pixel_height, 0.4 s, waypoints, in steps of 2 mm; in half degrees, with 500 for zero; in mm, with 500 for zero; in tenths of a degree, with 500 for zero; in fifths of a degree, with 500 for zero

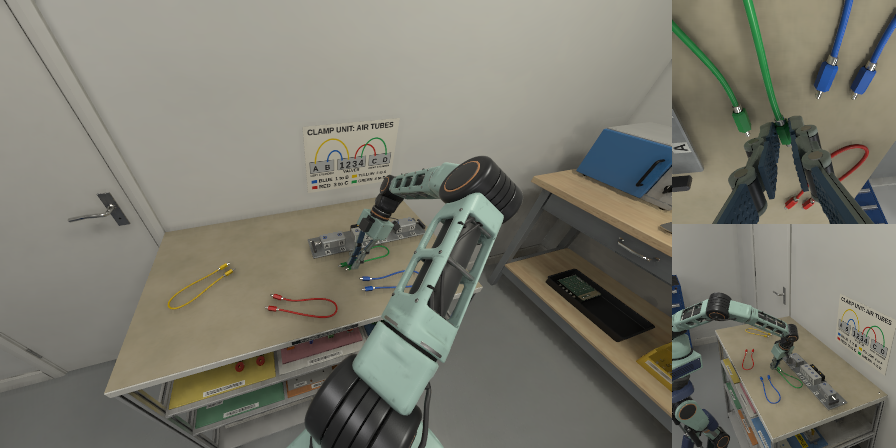R 63 626 575, -40 88 -25, 53 1 -85, 13. Base. Head -40 39. Camera 1553, 0 63 78, 100 0 0

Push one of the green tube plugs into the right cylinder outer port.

R379240529522477486487 B500500500
